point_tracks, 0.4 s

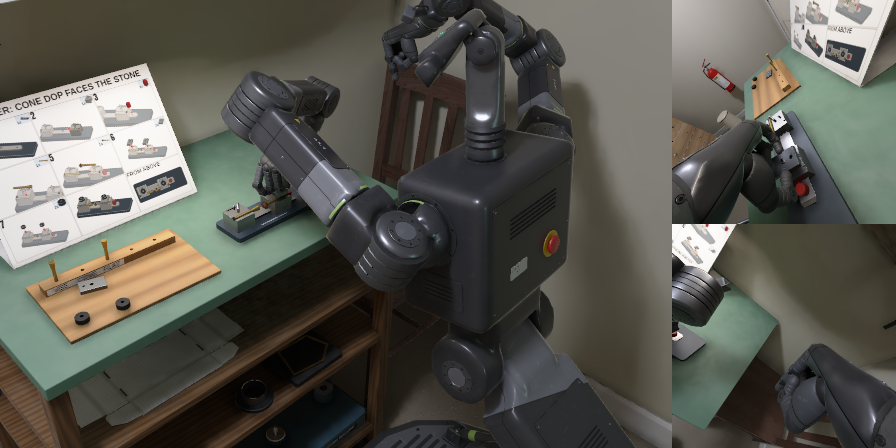R 133 -326 1503, -2 83 56, -72 -39 57, 0, tips 22 44 80, 18 48 125, 6 44 75, -10 40 66, -22 38 59. L -127 -66 1468, -4 84 55, 70 -37 61, 15, tips 16 -26 107, 18 -67 108, 6 -45 62, -10 -43 56, -22 -42 51. Camera 810, 2 -83 -55
0: (399.6, 19.3, 1.436)
1: (399.4, 75.3, 1.497)
2: (392.3, 72.8, 1.509)
3: (0.022, 0.044, 0.080)
4: (0.018, 0.048, 0.125)
5: (0.006, 0.044, 0.075)
6: (-0.010, 0.040, 0.066)
7: (-0.022, 0.038, 0.059)
10: (274.9, 141.4, 1.402)
11: (281.5, 189.3, 1.478)
12: (269.2, 194.9, 1.457)
13: (0.016, -0.026, 0.107)
14: (0.018, -0.067, 0.108)
15: (0.006, -0.045, 0.062)
16: (-0.010, -0.043, 0.056)
17: (-0.022, -0.042, 0.051)

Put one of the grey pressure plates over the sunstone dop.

0: (399.6, 19.3, 1.436)
1: (399.4, 75.2, 1.497)
2: (392.3, 72.8, 1.509)
3: (0.021, 0.044, 0.081)
4: (0.017, 0.048, 0.124)
5: (0.006, 0.043, 0.075)
6: (-0.010, 0.040, 0.067)
10: (274.7, 144.1, 1.406)
11: (278.7, 193.0, 1.477)
12: (271.7, 196.3, 1.465)
13: (0.017, -0.035, 0.103)
14: (0.019, -0.056, 0.103)
15: (0.006, -0.044, 0.063)
17: (-0.021, -0.041, 0.052)
